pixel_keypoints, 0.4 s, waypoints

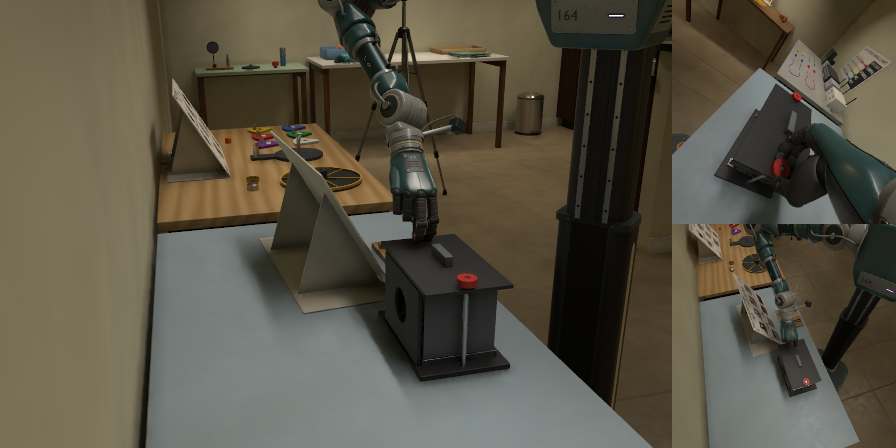R 150 13 1187, 2 94 33, 12 32 -94, 19, tips 13 30 124, 26 63 125, 5 64 124, -10 43 56, -22 42 51. Base. Camera 575, -2 -94 -33

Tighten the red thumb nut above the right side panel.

R584412500582507494581514506t509535484i495482493m501483492r500499500l501499501 B500499500
